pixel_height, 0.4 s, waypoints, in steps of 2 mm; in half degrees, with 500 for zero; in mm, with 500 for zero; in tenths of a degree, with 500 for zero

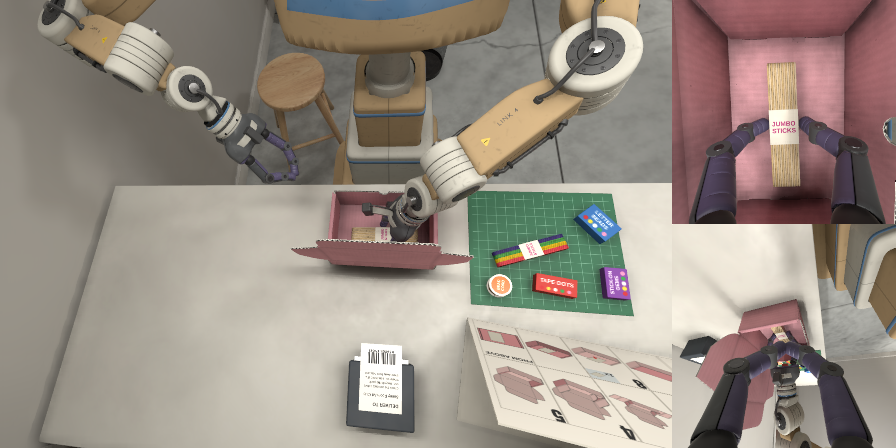R -181 603 332, 51 83 -23, 43 -1 90, 0, tips 0 -4 146, 0 7 147. L -2 752 244, -34 94 3, 7 0 100, 33, tips 0 25 146, 0 -25 146. Base. Camera 1573, -14 93 34, 99 15 0

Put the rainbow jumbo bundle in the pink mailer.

R290173485t500511494i500481491 L383233411500500500517t500509500i500491500 B500500500
